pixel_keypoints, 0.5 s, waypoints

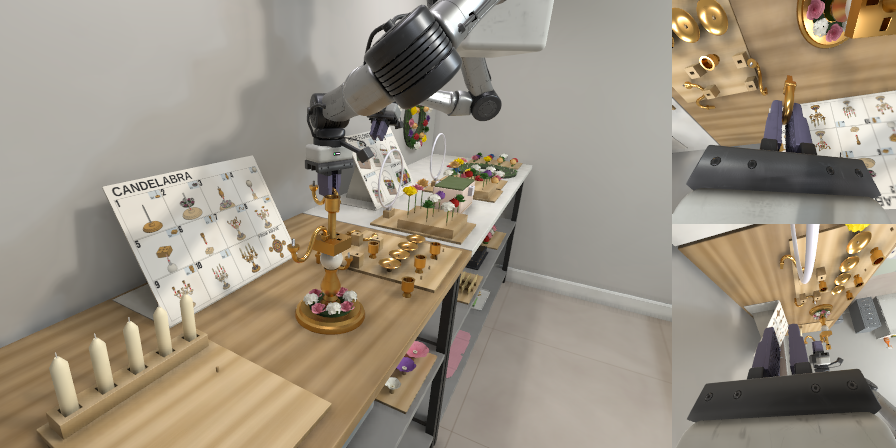R 134 -290 1303, -31 93 -18, 85 19 -48, 15. L -16 -76 905, -1 94 35, -79 20 -58, 9. Base. Camera 473, 2 -94 -34

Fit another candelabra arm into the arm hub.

R550317500 L470372403468462408474458408 B500500500
